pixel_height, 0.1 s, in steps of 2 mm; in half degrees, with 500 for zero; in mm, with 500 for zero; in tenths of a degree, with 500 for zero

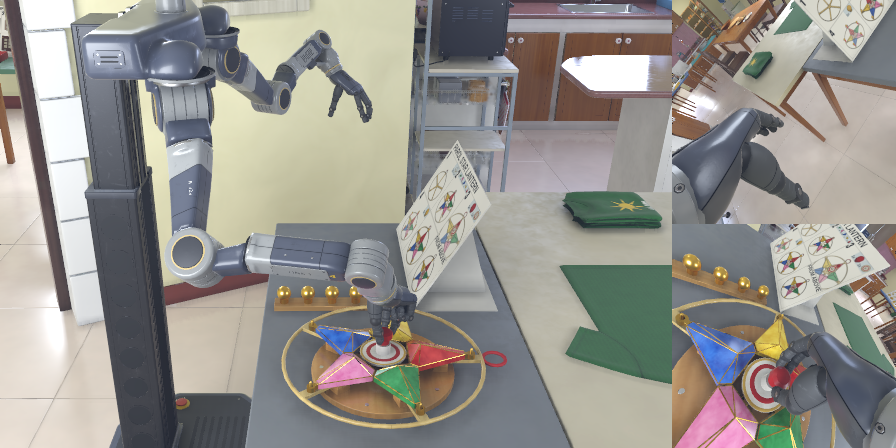R 98 777 1167, 0 100 1, 48 -1 88, 25, tips 14 28 124, 24 68 125, 6 67 124, -9 41 58, -21 40 53. L 42 651 2170, 0 100 0, -91 0 42, 96, tips 15 12 123, 21 -106 124, 4 -106 125, -13 -107 122, -28 -104 102. Base. Camera 1650, 0 43 91, 100 -1 0

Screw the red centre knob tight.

R383331436500558499485t504524492i498486497m500488496r499501499l500500499 L347115500500500500500 B500500500
